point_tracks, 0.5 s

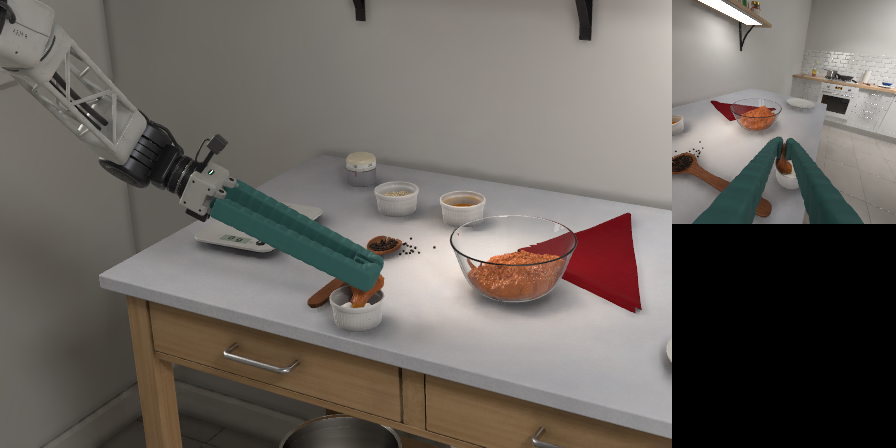R 45 73 1774, 89 46 -2, -22 38 -90, 5. Camera 830, -5 -92 -38
0: (296.2, 234.1, 1.776)
1: (365.0, 265.5, 1.785)
2: (361.9, 272.1, 1.762)

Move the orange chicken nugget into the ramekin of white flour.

0: (297.3, 233.8, 1.779)
1: (368.6, 259.7, 1.806)
2: (360.3, 277.3, 1.746)
